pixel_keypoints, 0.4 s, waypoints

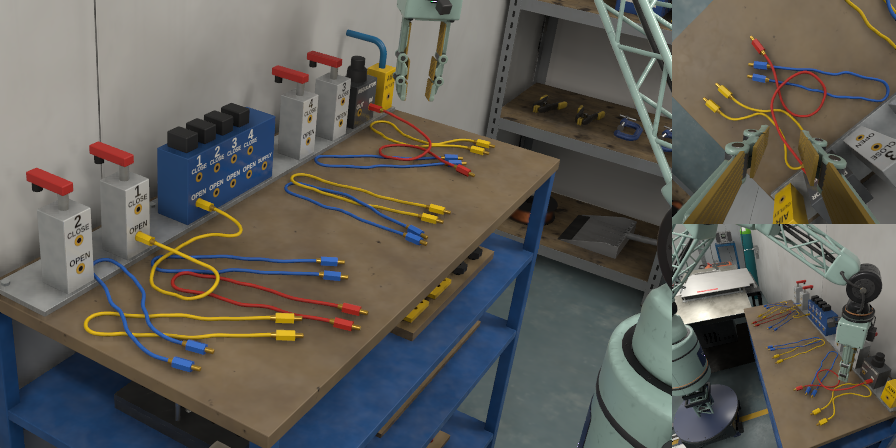R 175 -295 1997, -9 87 49, -98 0 -19, 49. Base. Camera 823, 9 -87 -48

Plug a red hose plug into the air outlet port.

R601228483608315473579303494 B500500500
